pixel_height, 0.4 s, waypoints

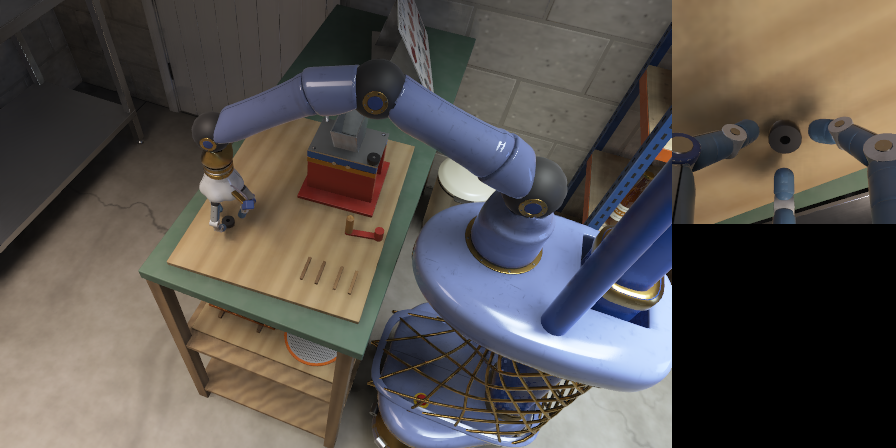R -196 892 708, 0 100 0, -97 0 -26, 46, tips 0 -31 147, 27 15 146, -26 15 147. Base. Camera 938, 5 79 61, 100 -6 0

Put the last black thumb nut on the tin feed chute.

R227219031500500500501t500501500i500500500m500500500 B500500500
